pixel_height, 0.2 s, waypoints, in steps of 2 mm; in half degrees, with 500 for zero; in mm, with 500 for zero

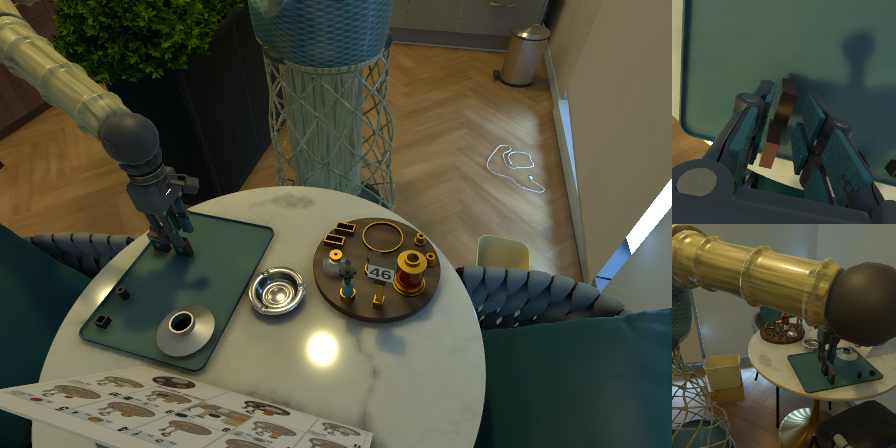R -356 599 559, 0 100 0, -26 0 -96, 27. Camera 1431, -2 72 69, 100 3 0

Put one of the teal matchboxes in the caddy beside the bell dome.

R173230416500500500500
